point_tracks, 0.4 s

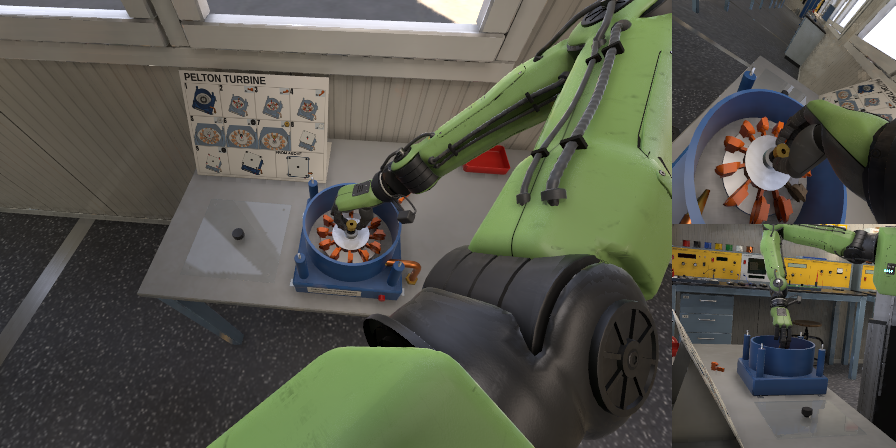R 36 1 679, 0 54 84, -98 -18 11, 17, tips 15 29 124, 24 61 125, 6 61 125, -10 43 56. Base. Head -37 57. Camera 707, 0 -54 -84
0: (353.1, 191.4, 0.577)
1: (358.0, 224.9, 0.676)
2: (342.5, 222.0, 0.681)
3: (0.015, 0.029, 0.124)
4: (0.024, 0.061, 0.125)
5: (0.006, 0.061, 0.125)
6: (-0.010, 0.043, 0.056)
base: (0.000, 0.000, 0.000)
head: (-0.651, 1.001)

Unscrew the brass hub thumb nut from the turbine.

0: (352.6, 191.4, 0.576)
1: (355.2, 222.6, 0.678)
2: (346.0, 223.3, 0.677)
3: (0.014, 0.042, 0.120)
4: (0.023, 0.055, 0.123)
5: (0.006, 0.053, 0.121)
base: (0.000, 0.000, 0.001)
